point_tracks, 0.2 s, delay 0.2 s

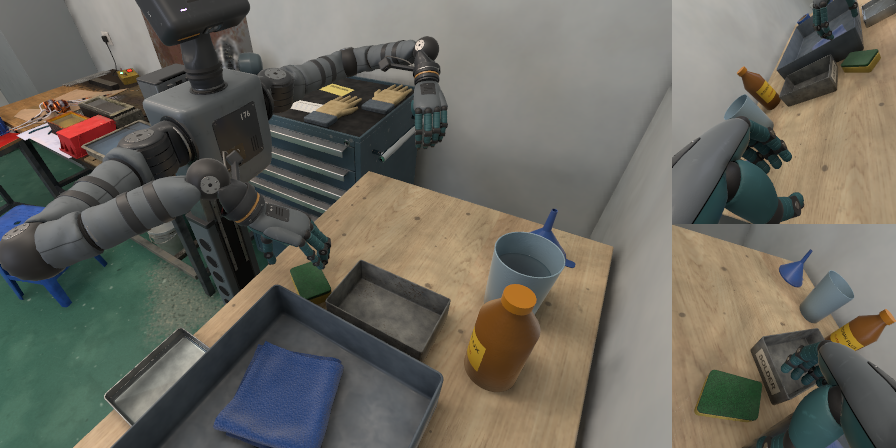R -75 60 691, 7 76 65, 99 -10 2, 76, tips 15 2 124, 21 92 125, 4 92 125, -13 93 122, -27 93 108. L 208 -208 915, 5 87 49, 8 -49 87, 36, tips 15 -21 124, 21 -73 126, 4 -72 126, -13 -73 121, -28 -75 109. Camera 628, -6 -75 -65
0: (285.1, 204.8, 0.612)
1: (269.6, 257.8, 0.690)
2: (320.4, 252.6, 0.691)
3: (0.015, 0.002, 0.124)
4: (0.021, 0.092, 0.125)
5: (0.004, 0.092, 0.125)
6: (-0.013, 0.093, 0.122)
7: (-0.027, 0.093, 0.108)
10: (422.1, 88.6, 0.857)
11: (417.6, 136.1, 0.939)
12: (420.2, 142.7, 0.890)
13: (0.015, -0.021, 0.124)
14: (0.021, -0.073, 0.126)
15: (0.004, -0.072, 0.126)
16: (-0.013, -0.073, 0.121)
17: (-0.028, -0.075, 0.109)

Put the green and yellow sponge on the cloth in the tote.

0: (293.6, 199.8, 0.658)
1: (278.7, 253.7, 0.728)
2: (324.7, 241.1, 0.746)
7: (-0.028, 0.094, 0.108)
10: (422.3, 88.7, 0.857)
11: (417.7, 136.1, 0.940)
12: (420.4, 142.8, 0.890)
13: (0.015, -0.020, 0.124)
16: (-0.013, -0.072, 0.122)
17: (-0.028, -0.074, 0.109)
